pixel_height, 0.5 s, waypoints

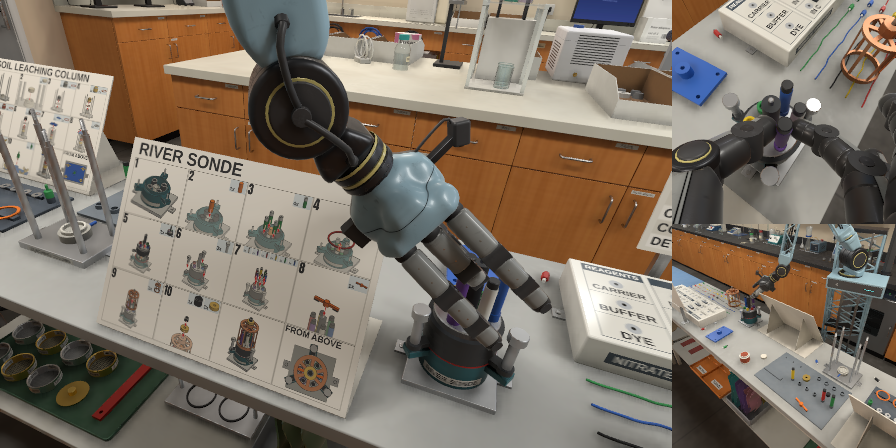R 170 273 381, 72 68 13, 21 -3 -98, 11, tips 0 -18 175, 30 94 176, 0 16 178, -30 95 176. Base. Camera 480, 3 51 86, 100 -6 0

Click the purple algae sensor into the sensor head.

R462267199500500500489t500506498i500500500m500491497r500500500 B500500500
